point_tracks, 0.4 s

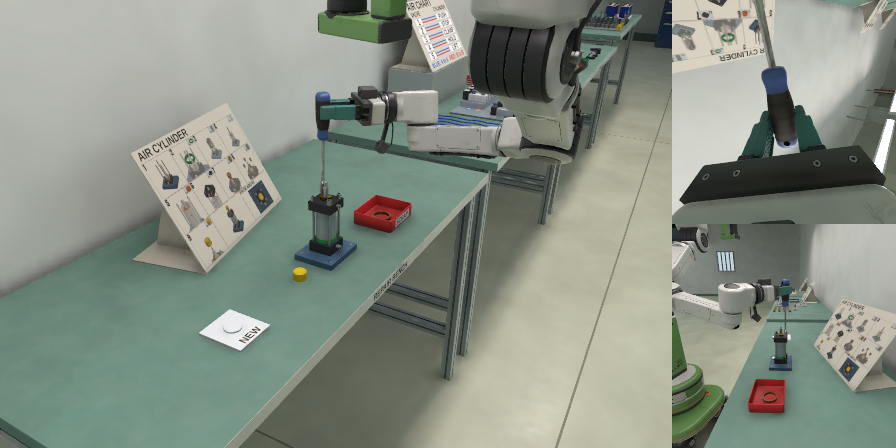R -26 -243 1250, -96 9 -25, 27 45 -85, 32. Base. Camera 684, 1 -89 -45
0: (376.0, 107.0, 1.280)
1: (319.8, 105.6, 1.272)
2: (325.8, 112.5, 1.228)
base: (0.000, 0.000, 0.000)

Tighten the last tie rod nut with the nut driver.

0: (379.2, 112.5, 1.247)
1: (323.2, 108.7, 1.259)
2: (322.6, 111.5, 1.241)
